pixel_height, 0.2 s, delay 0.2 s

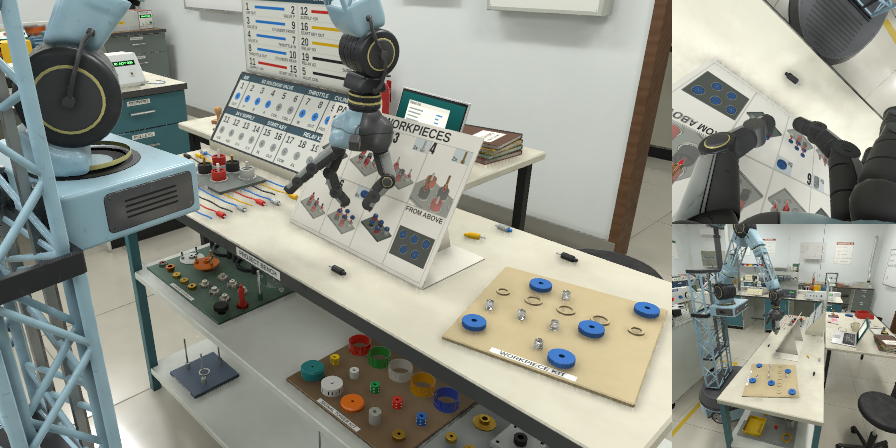R 35 419 1067, -7 100 2, -97 -7 23, 23, tips 0 -24 176, 30 125 157, 0 22 178, -30 124 157. Base. Camera 566, 0 41 91, 100 1 0

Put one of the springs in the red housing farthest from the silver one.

R409215147500499499501t500500500i500500500m500500500r500500500 B500500500
